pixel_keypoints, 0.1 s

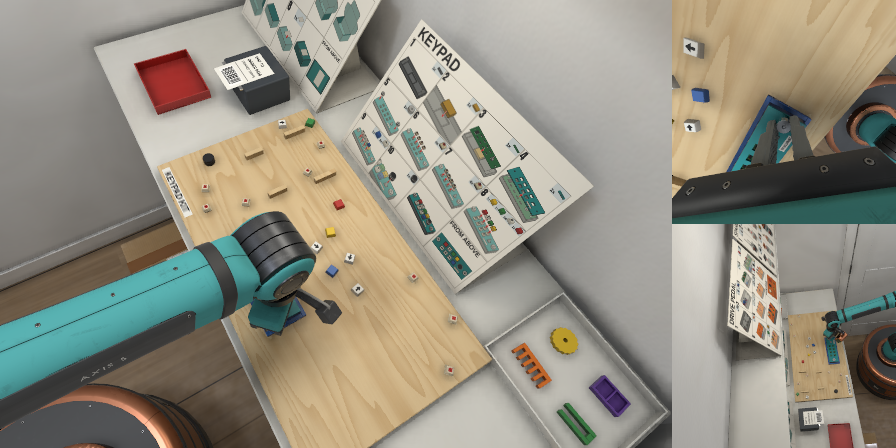R -91 145 671, -7 48 87, -27 84 -48, 18. Camera 721, 7 -48 -87

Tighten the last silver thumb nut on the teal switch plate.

R440590500450623491440634508
